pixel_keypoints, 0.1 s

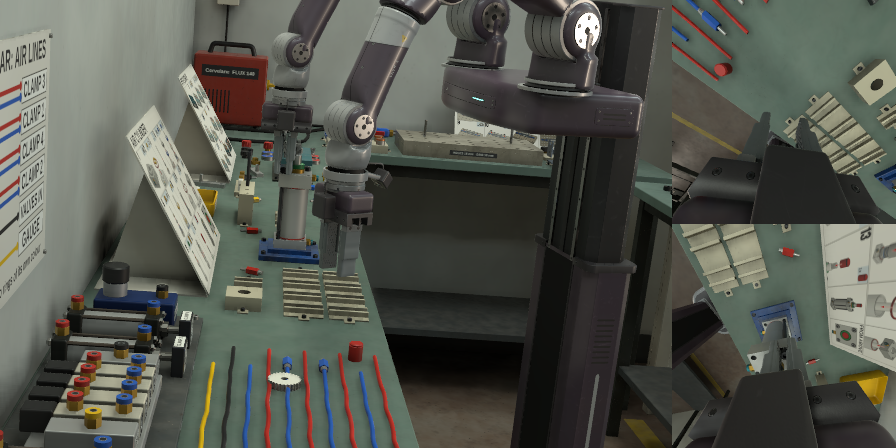R -102 -109 2038, -9 97 23, -100 -9 -1, 12. L 2 63 1652, -9 97 23, -57 -24 78, 39. Base. Camera 543, 9 -97 -22

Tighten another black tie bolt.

R450322501449415498441412503 L507447500 B500500500
